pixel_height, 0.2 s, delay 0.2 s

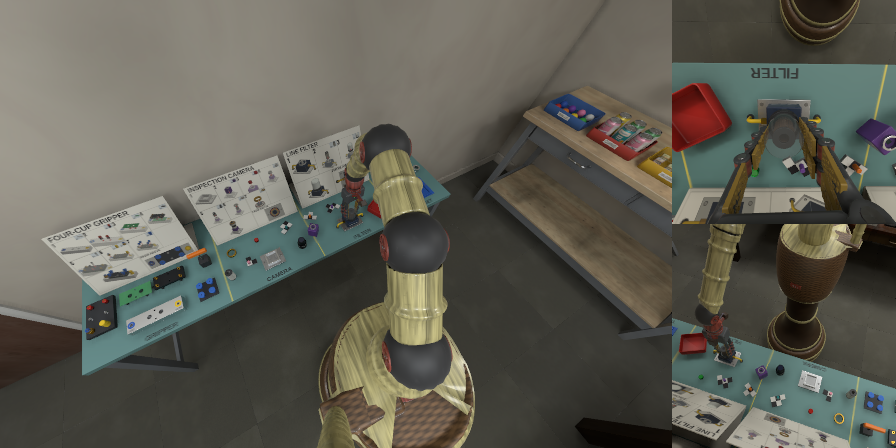R 74 979 689, -1 100 2, -85 0 -52, 49. Camera 1062, 0 85 53, 100 0 0

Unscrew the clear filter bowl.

R350212083499397497490
